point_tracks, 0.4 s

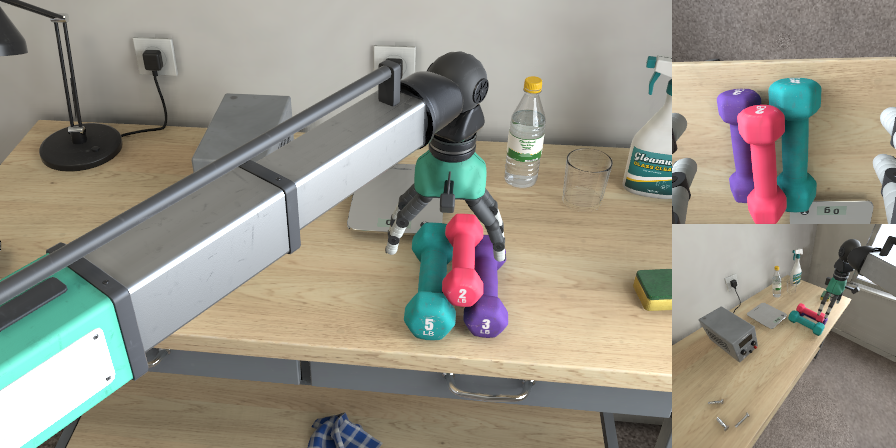R 153 24 1116, 3 79 61, -99 -6 13, 126, tips 18 -74 146, 18 74 146, -18 74 146, -18 -74 147. Camera 895, -3 -79 -61
0: (449.6, 168.4, 1.042)
1: (498.0, 243.4, 1.106)
2: (392.3, 236.7, 1.125)
3: (0.018, -0.074, 0.146)
4: (0.018, 0.074, 0.146)
5: (-0.018, 0.074, 0.146)
6: (-0.018, -0.074, 0.147)

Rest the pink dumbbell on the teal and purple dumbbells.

done
